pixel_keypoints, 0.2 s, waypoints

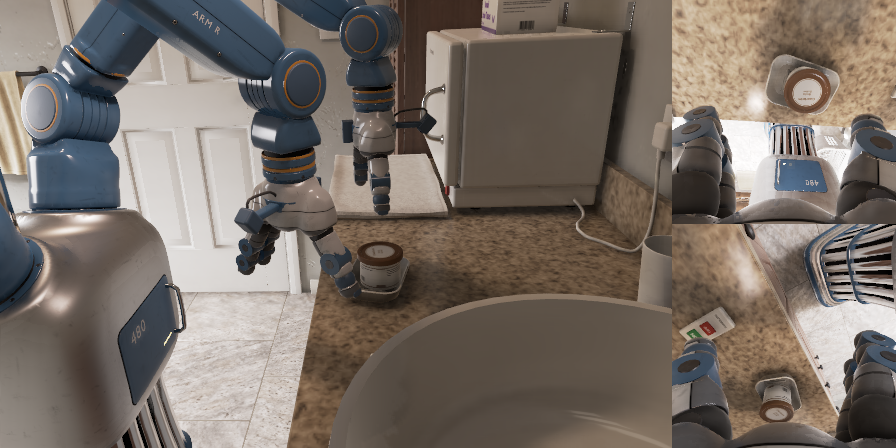R -46 52 624, 5 92 39, -83 -18 53, 115, tips 0 -72 115, 15 71 117, -15 70 117. L 59 -59 783, 5 92 39, 6 39 -92, 115, tips 0 72 115, 15 -67 119, -15 -67 119. Camera 408, -5 -92 -39

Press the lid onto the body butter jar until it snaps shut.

R453421500t500500500i500500500m499500500 L534306520540445521531405518t500500500i500496498m500496498
